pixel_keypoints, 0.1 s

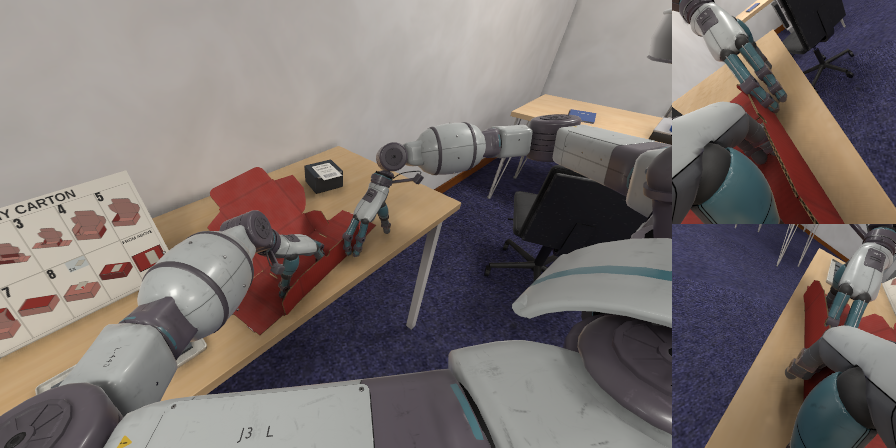R 107 47 951, 9 82 56, -75 43 -51, 119, tips 21 -14 152, 30 130 153, 10 142 151. L -90 142 852, 2 76 65, -70 48 -53, 119, tips 25 15 152, 29 -129 154, 3 -133 154. Base. Camera 1480, -1 -78 -62

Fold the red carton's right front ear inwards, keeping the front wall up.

R537462525553499519522526525t500500500i500499501m488498500 L465541520450606521487568511t492482504i503499500m509502502 B500500500
